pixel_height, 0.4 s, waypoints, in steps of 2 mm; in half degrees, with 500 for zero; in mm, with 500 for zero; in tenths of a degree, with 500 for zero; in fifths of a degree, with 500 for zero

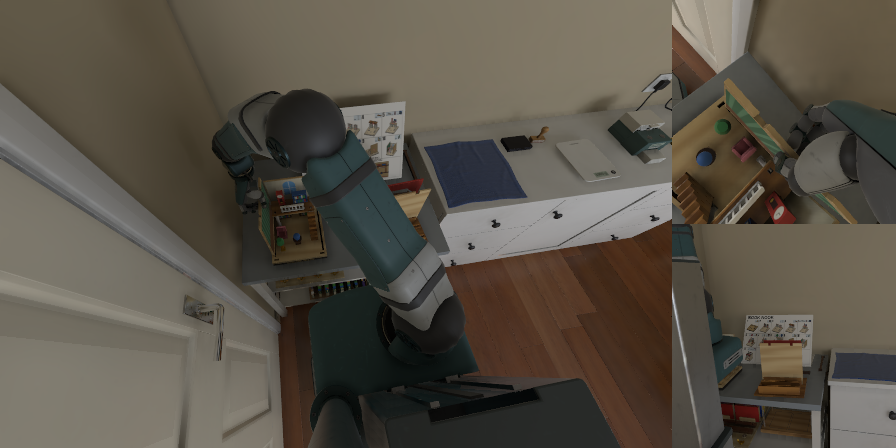R -212 674 453, 57 80 16, -78 60 -19, 0, tips 20 60 115, 23 74 99, 4 76 106. Base. Head -10 61. Camera 1652, 0 87 49, 100 0 0

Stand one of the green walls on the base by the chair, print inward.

R267202488t502509494i500498500m500497500 B500500500 E501500
